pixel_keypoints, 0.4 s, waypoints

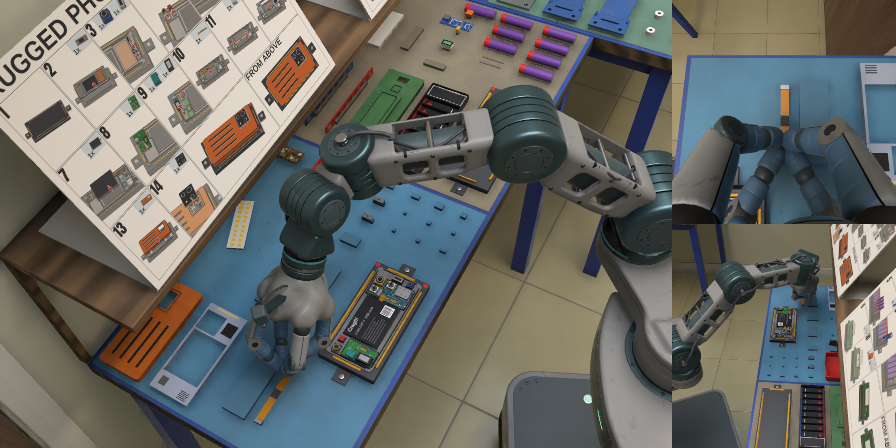R -75 198 1111, -18 87 46, -27 -50 82, 7, tips 0 -13 155, 11 0 154, 0 12 154, -11 0 154. Base. Camera 1061, -8 -58 -81

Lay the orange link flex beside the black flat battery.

R449639499439753496434728502t500496502i507500503m500505503r493500503 B500500500
